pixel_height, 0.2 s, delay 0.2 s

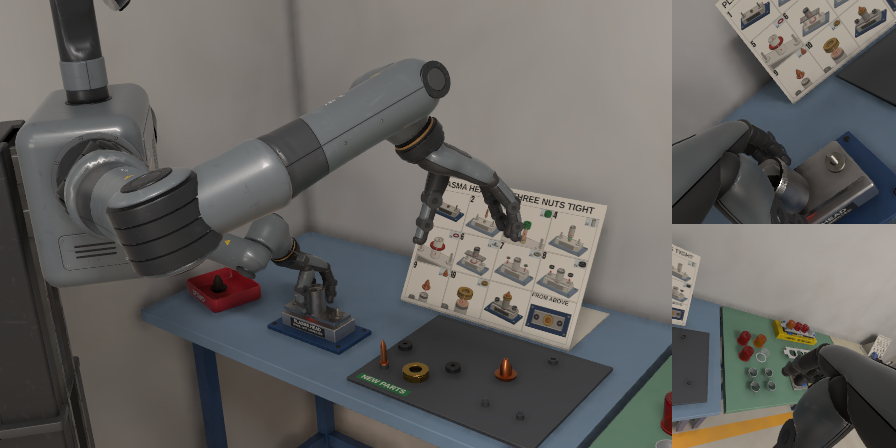R 145 414 1038, 0 100 0, 99 0 16, 96, tips 17 -13 122, 29 106 123, 6 107 125, -18 107 121. L -95 789 1614, 0 100 -1, -64 0 -77, 54, tips 17 -12 124, 27 -82 125, 6 -82 124, -13 -40 66. Camera 853, -2 35 93, 100 7 0

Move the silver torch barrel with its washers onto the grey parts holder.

R463229439500500500500 L315301064500500500481t500487500i499511500m500511500r500500500
